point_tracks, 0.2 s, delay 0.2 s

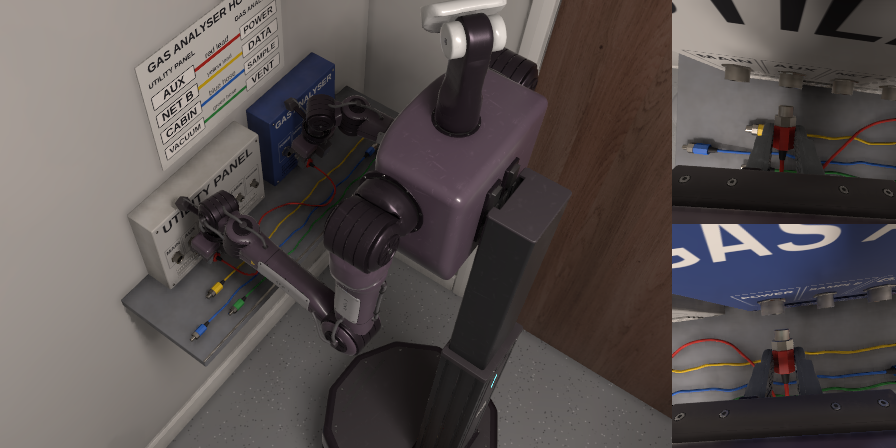R -74 -161 1864, -20 44 88, 63 -63 46, 21. L -281 68 1698, -20 46 86, 57 -66 49, 21. Base. Camera 1531, 1 -58 -81
0: (313.7, 132.8, 1.759)
1: (300.1, 163.8, 1.855)
2: (310.7, 154.0, 1.874)
10: (215.2, 228.8, 1.594)
11: (217.7, 246.5, 1.708)
12: (206.0, 258.9, 1.688)
base: (0.000, 0.000, 0.000)

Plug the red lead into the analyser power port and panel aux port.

0: (312.1, 133.6, 1.760)
1: (301.1, 162.3, 1.860)
2: (306.0, 157.4, 1.870)
10: (214.1, 229.2, 1.596)
11: (214.2, 249.5, 1.705)
12: (208.3, 255.3, 1.695)
